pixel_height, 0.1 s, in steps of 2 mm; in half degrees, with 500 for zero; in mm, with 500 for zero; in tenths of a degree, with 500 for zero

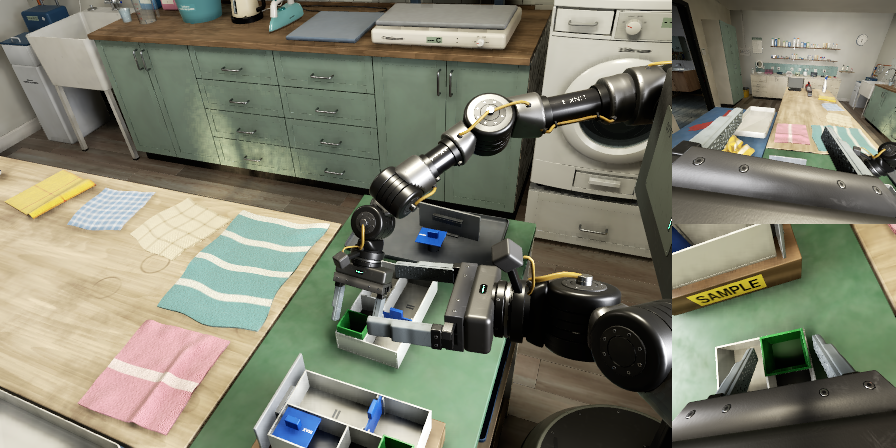R -55 839 757, -27 82 -51, -88 0 47, 77. L 16 469 458, -94 7 33, 34 18 92, 110. Base. Camera 1769, -7 61 79, 99 11 0

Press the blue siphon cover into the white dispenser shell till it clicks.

R354317468 L392295650 B500500500
